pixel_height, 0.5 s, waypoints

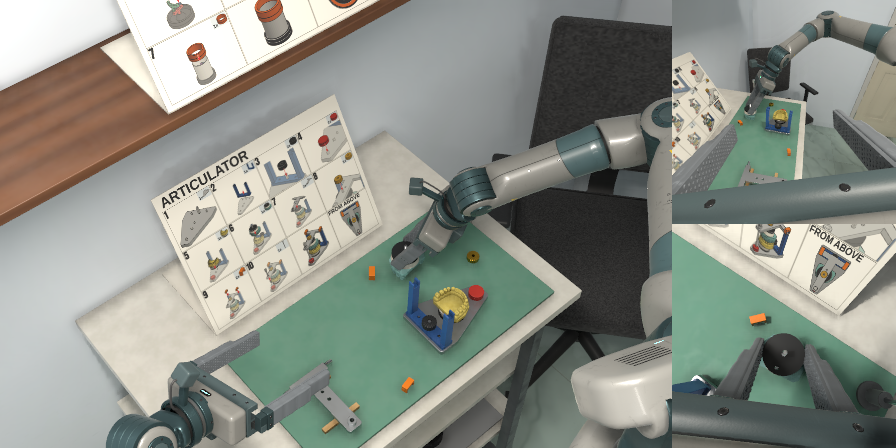R 106 1461 1134, -43 88 19, 41 0 91, 53. L -95 1174 716, 65 33 68, 75 -23 -62, 128. Camera 1522, -1 77 64, 100 2 0

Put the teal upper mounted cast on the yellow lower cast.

R411241108501528500487 L285359348500500500500
